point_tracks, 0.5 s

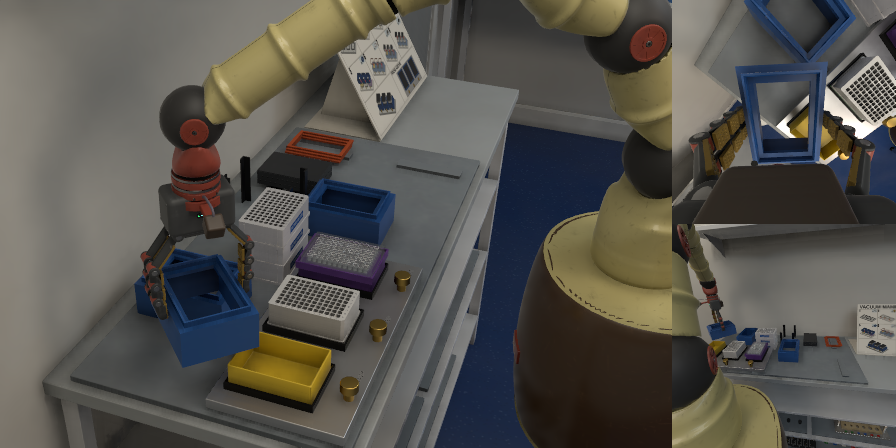R -191 101 1211, -4 84 54, 90 -20 39, 112. Base. Camera 1752, 3 -85 -53
0: (197.3, 223.2, 1.147)
1: (155.8, 305.2, 1.186)
2: (244.6, 283.4, 1.237)
base: (0.000, 0.000, 0.000)

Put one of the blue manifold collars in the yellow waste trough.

0: (266.3, 241.4, 1.122)
1: (243.2, 338.1, 1.140)
2: (289.1, 289.3, 1.234)
